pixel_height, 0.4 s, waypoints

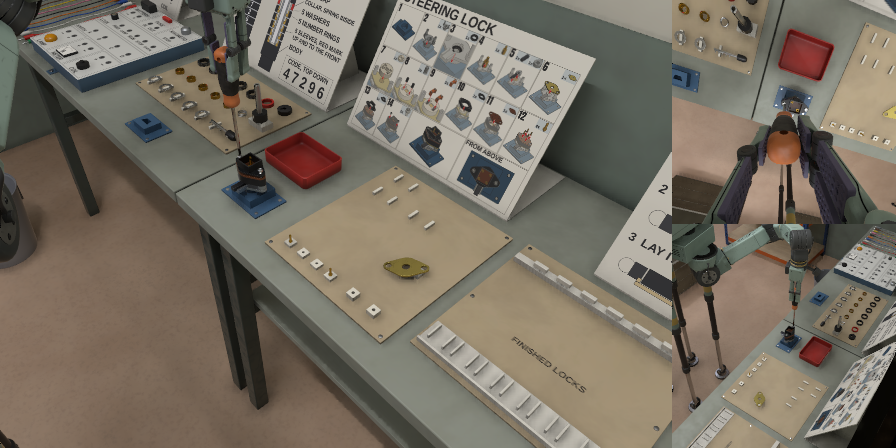R -173 425 838, 0 100 0, 86 0 -50, 31. Base. Camera 682, 0 68 73, 100 0 0

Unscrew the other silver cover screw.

R226061256500608500491 B500500500
